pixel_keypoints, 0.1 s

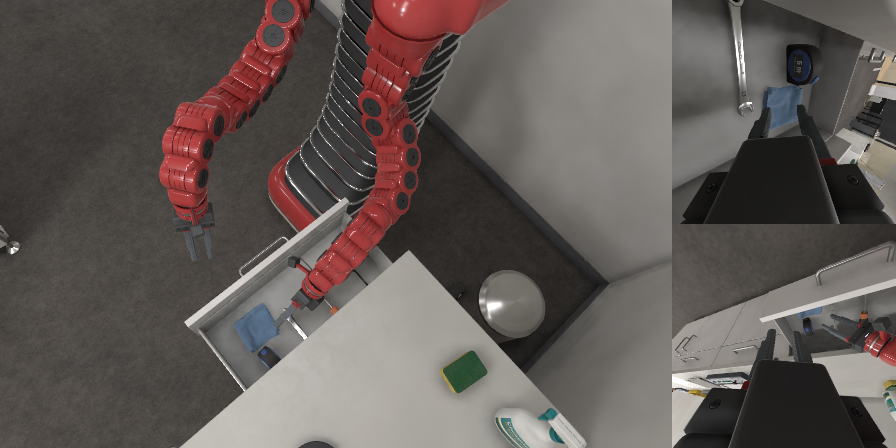R -306 69 1122, -5 71 70, 96 -15 22, 24. L -142 251 1302, -59 64 50, -39 32 -86, 38. Camera 1395, 9 -35 -93

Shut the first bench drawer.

R359483506362541506372539502 L473595473441646466455624482
